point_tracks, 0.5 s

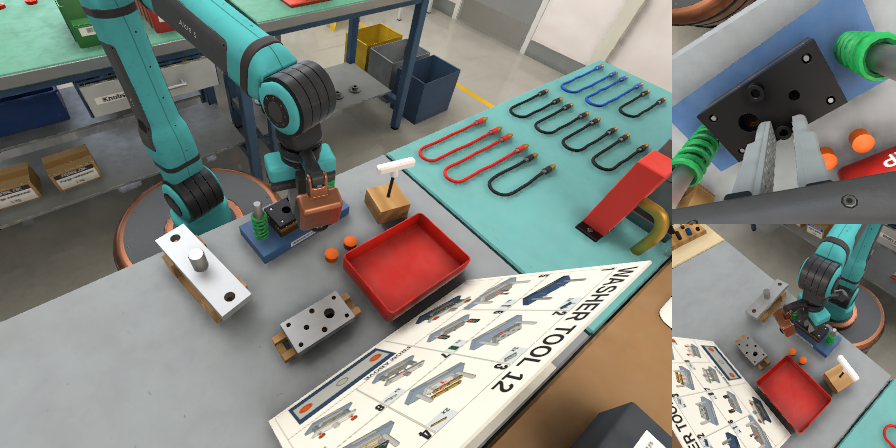R -65 -35 671, -6 63 77, 94 -23 26, 16. Camera 575, 6 -63 -77
0: (299.2, 155.2, 0.578)
1: (291.2, 206.7, 0.666)
2: (309.6, 202.6, 0.675)

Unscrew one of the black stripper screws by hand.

0: (299.1, 155.2, 0.578)
1: (292.8, 206.3, 0.667)
2: (307.9, 203.0, 0.674)
